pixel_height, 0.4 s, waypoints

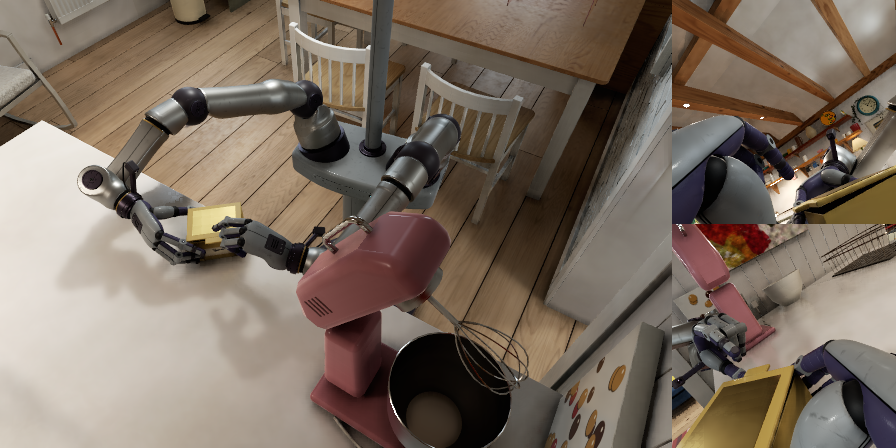R -319 855 671, 89 43 16, 18 0 -98, 106, tips 16 -14 135, 29 117 136, 6 105 138, -17 106 134. L -239 810 617, -85 46 26, 47 88 0, 23, tips 17 -20 137, 25 -82 139, 5 -36 99, -11 -31 88. Camera 902, 0 78 63, 100 0 0

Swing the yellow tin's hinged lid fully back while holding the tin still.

R198232047501500500488t502512504i499492502m500495500r500499500 L225240086500500500501t500500500i500500499m500500500r500500500
